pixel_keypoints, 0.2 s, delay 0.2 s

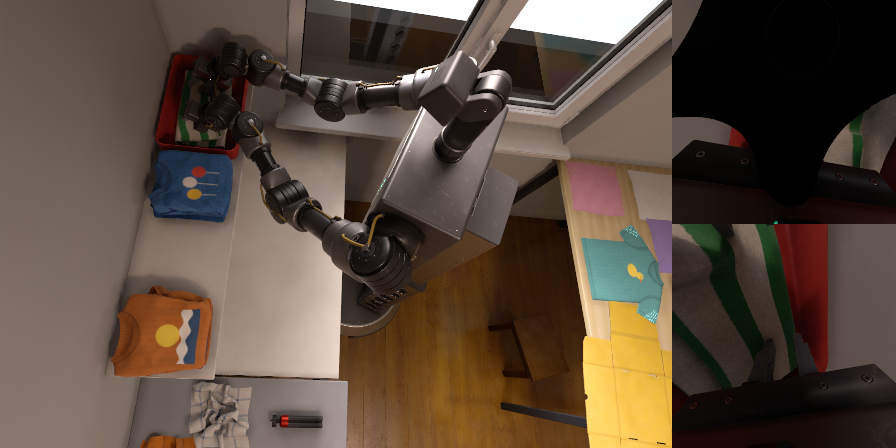R -450 -444 1240, -74 12 66, -66 -25 -71, 26. L -451 -324 1199, -69 -9 72, 69 25 68, 26. Base. Camera 1434, 14 -33 -93

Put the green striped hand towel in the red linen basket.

R382268489368294489355283489 L373334487363344488349335488 B500500500
